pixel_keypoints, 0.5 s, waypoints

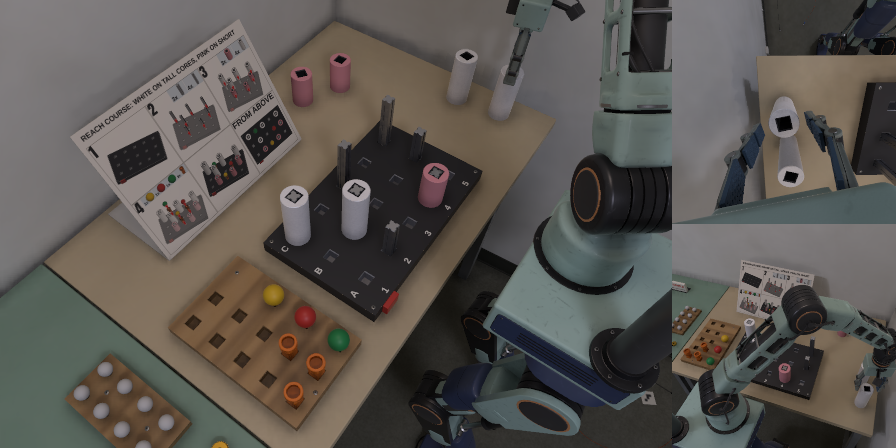R 402 -358 1196, 0 57 82, -36 77 -53, 72. Camera 929, 0 -57 -82

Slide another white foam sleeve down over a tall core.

R686217530675265527667302528
